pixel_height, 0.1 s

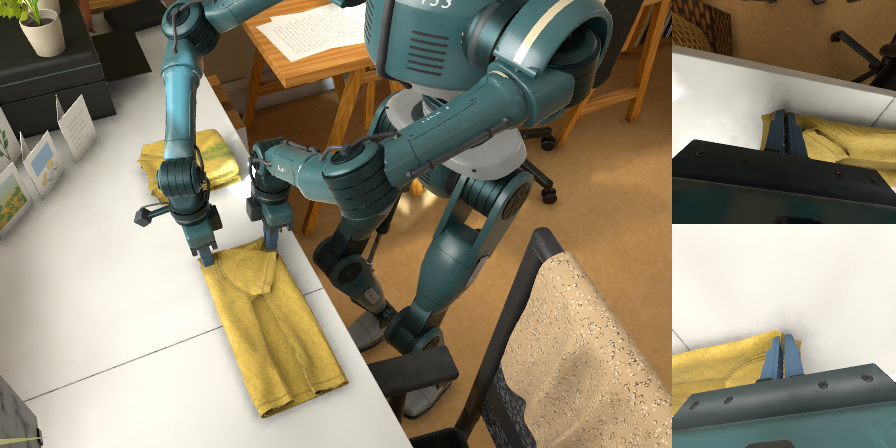R -241 914 718, 7 100 -3, -39 5 92, 5. L -121 915 761, -9 99 -10, 40 -5 -91, 4. Base. Camera 931, 1 75 66, 100 -1 0

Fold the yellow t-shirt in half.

R205254022501500501495 L269238021501500500499 B500500500
